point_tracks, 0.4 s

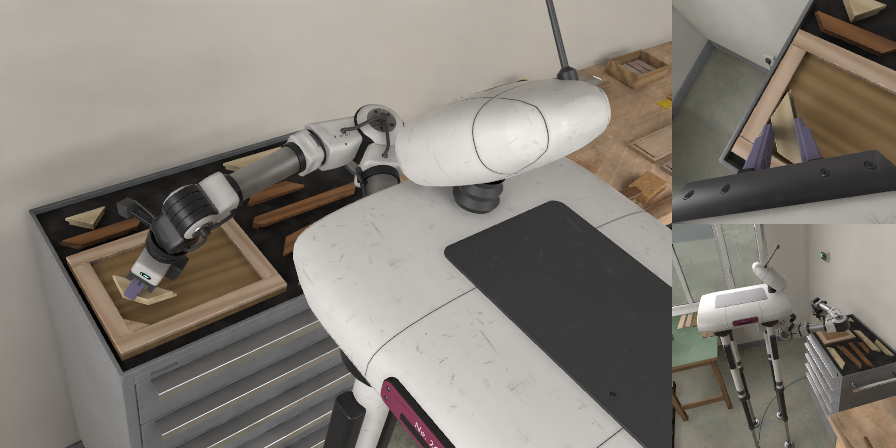R -340 103 1181, -54 54 64, 24 -63 74, 30. Base. Camera 978, 12 -74 -67
0: (163.0, 246.5, 1.104)
1: (129.6, 293.5, 1.162)
2: (142.7, 273.0, 1.199)
base: (0.000, 0.000, 0.000)

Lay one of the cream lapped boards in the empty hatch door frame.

0: (164.2, 258.2, 1.098)
1: (134.1, 300.7, 1.164)
2: (138.8, 291.6, 1.180)
